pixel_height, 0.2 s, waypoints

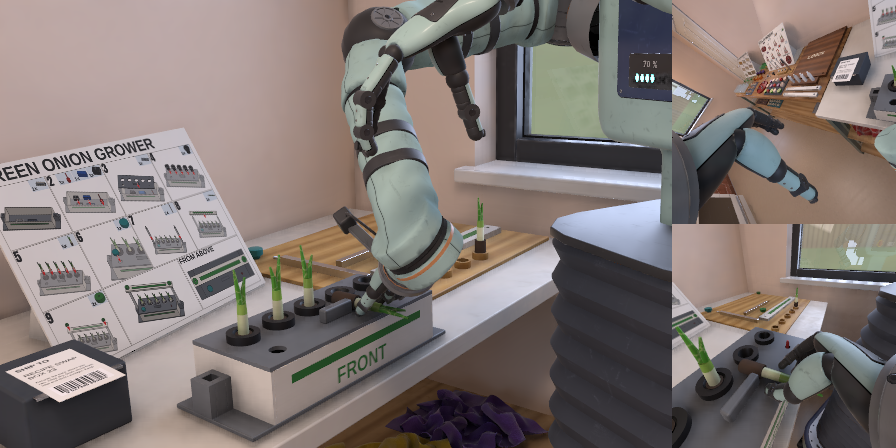R 30 333 907, -54 73 43, 62 -1 78, 15, tips 13 20 105, 13 59 106, 6 36 62. L 65 87 622, 0 100 0, 93 0 38, 81, tips 13 10 103, 18 -89 104, 3 -90 105. Base. Camera 421, -1 25 97, 100 5 0

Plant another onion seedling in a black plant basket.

R371303088500500500496t500504500i500496500m500500500 L421133334500500500500 B499499501
